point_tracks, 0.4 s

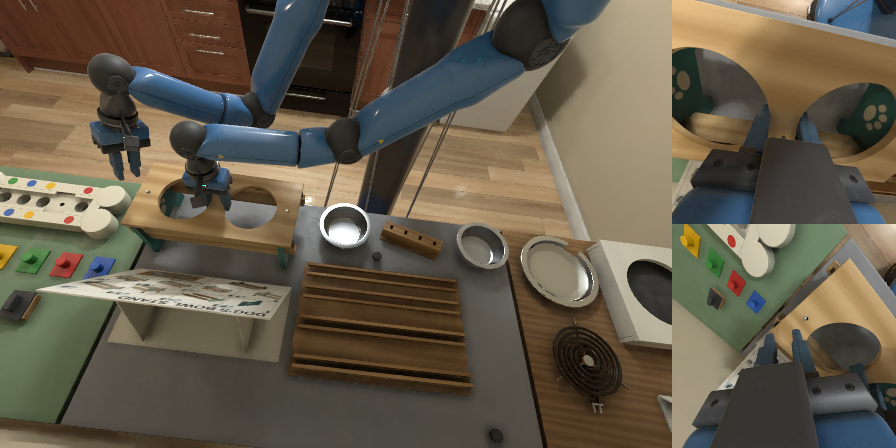R -494 -124 724, -31 70 64, 62 -36 70, 24. L -310 -55 807, -8 51 86, 99 14 1, 37. Base. Camera 833, 8 -51 -86
0: (119.1, 124.3, 0.648)
1: (115.6, 172.8, 0.709)
2: (136.0, 168.4, 0.739)
10: (204.4, 172.5, 0.704)
11: (228.3, 203.6, 0.807)
12: (206.7, 200.6, 0.807)
base: (0.000, 0.000, 0.000)

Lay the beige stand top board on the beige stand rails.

0: (125.4, 134.3, 0.670)
1: (121.5, 180.4, 0.731)
2: (141.0, 175.9, 0.762)
10: (204.3, 172.7, 0.704)
11: (221.2, 202.7, 0.808)
12: (213.7, 201.7, 0.807)
